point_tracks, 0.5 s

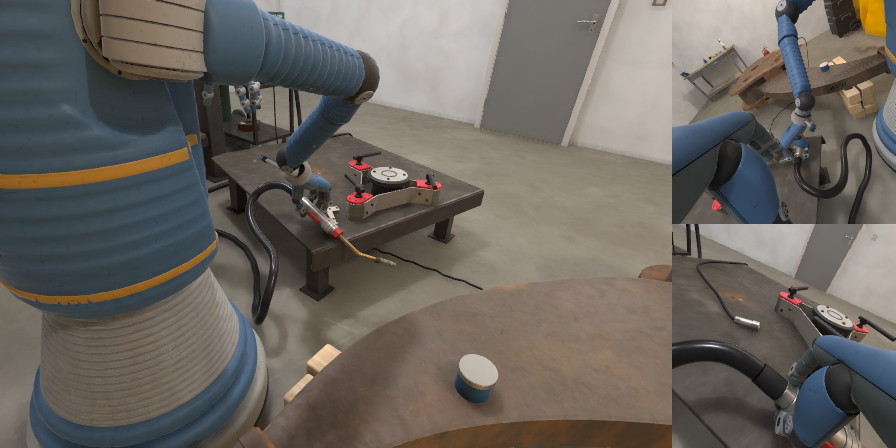R -117 -47 1445, -16 80 58, 66 -36 67, 0, tips 27 64 193, 36 89 196, 7 92 196, -22 100 194. L -391 -435 1355, -4 87 49, -92 -22 32, 154, tips 26 17 196, 37 -167 198, 7 -168 200, -22 -169 194. Camera 744, 4 -86 -50
0: (308.2, 184.0, 1.375)
1: (302.7, 211.6, 1.439)
2: (306.4, 209.8, 1.452)
3: (0.027, 0.064, 0.193)
4: (0.036, 0.089, 0.196)
5: (0.007, 0.092, 0.196)
6: (-0.022, 0.100, 0.194)
10: (223.3, 67.2, 1.296)
11: (207.4, 100.0, 1.383)
12: (247.3, 105.7, 1.328)
13: (0.026, 0.017, 0.196)
14: (0.037, -0.167, 0.198)
15: (0.007, -0.168, 0.200)
16: (-0.022, -0.169, 0.194)

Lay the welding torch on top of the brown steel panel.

0: (308.5, 179.2, 1.368)
1: (303.1, 207.3, 1.431)
2: (306.8, 205.6, 1.444)
3: (0.029, 0.080, 0.188)
4: (0.036, 0.081, 0.194)
5: (0.007, 0.088, 0.196)
6: (-0.021, 0.089, 0.190)
10: (223.4, 67.2, 1.296)
11: (207.4, 100.0, 1.383)
12: (247.3, 105.8, 1.328)
14: (0.037, -0.167, 0.199)
